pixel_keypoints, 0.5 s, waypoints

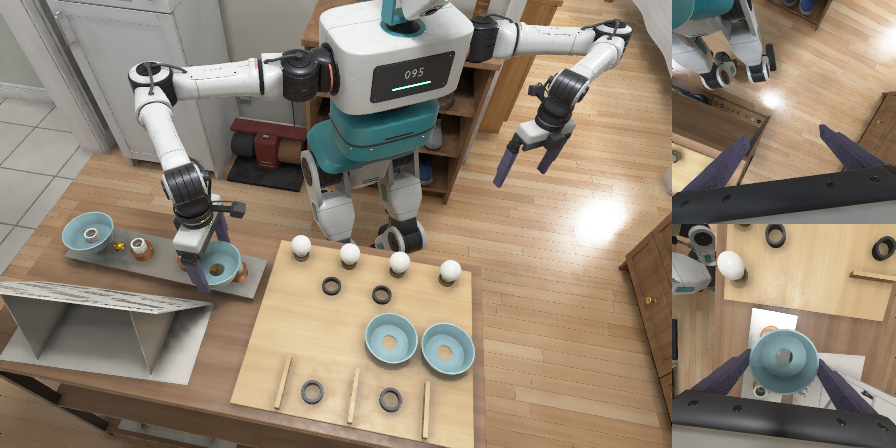R -270 87 943, -3 61 79, -19 78 -60, 115. L 473 -127 1087, -3 61 79, 93 -28 25, 128. Base. Camera 935, 3 -61 -79

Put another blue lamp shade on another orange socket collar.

R290466542321485533295549543 L702371500 B500500500
